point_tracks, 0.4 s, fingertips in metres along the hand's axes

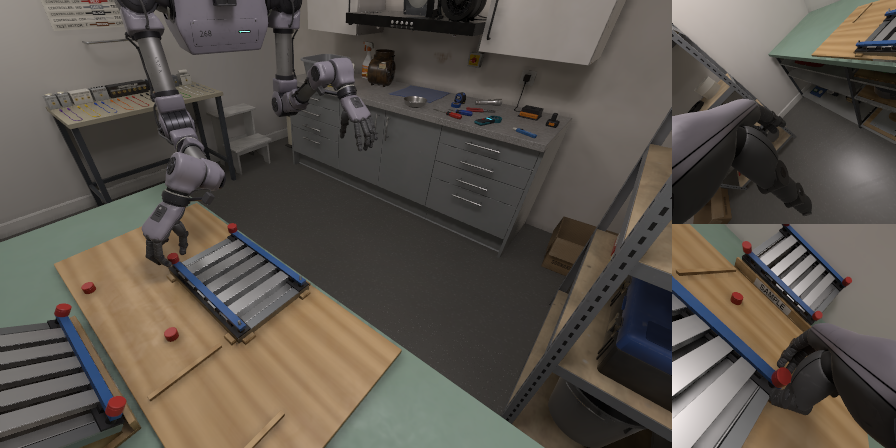R -413 81 828, -2 80 60, -53 50 -68, 31, tips 15 24 124, 23 71 125, 5 70 125, -11 41 61, -27 38 55. L 54 -278 1083, -2 80 60, -55 -50 66, 96, tips 15 12 123, 26 -105 124, 5 -106 125, -16 -106 122, -40 -102 103. Base. Camera 634, 2 -80 -60
0: (158.8, 216.8, 0.756)
1: (181.8, 249.3, 0.846)
2: (164.3, 260.7, 0.811)
3 thumb: (0.015, 0.024, 0.124)
4 index: (0.023, 0.071, 0.125)
5 middle: (0.005, 0.070, 0.125)
6 ring: (-0.011, 0.041, 0.061)
7 little: (-0.027, 0.038, 0.055)
10: (353.1, 103.1, 1.012)
11: (341.3, 134.2, 1.121)
12: (361.8, 145.8, 1.045)
13 thumb: (0.015, 0.012, 0.123)
14 index: (0.026, -0.105, 0.124)
15 middle: (0.005, -0.106, 0.125)
16 ring: (-0.016, -0.106, 0.122)
17 little: (-0.040, -0.102, 0.103)
base: (0.000, 0.000, 0.000)

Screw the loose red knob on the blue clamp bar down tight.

0: (158.4, 216.1, 0.758)
1: (173.1, 248.3, 0.848)
2: (172.4, 261.1, 0.809)
4 index: (0.022, 0.070, 0.125)
6 ring: (-0.011, 0.040, 0.066)
7 little: (-0.027, 0.038, 0.060)
10: (352.9, 103.1, 1.011)
11: (341.2, 134.3, 1.121)
12: (361.7, 145.9, 1.044)
